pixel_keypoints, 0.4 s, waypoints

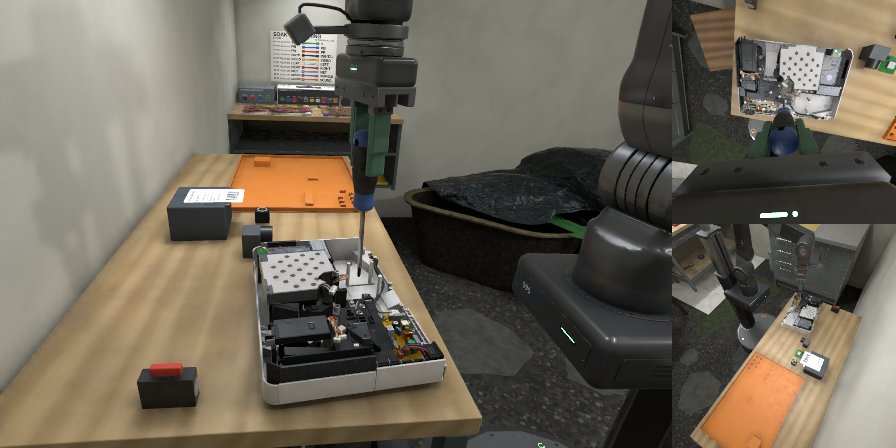R 38 -77 500, -4 91 41, -40 -39 83, 32. Camera 379, 5 -91 -41

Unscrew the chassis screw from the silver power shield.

R523246537510403544522392526
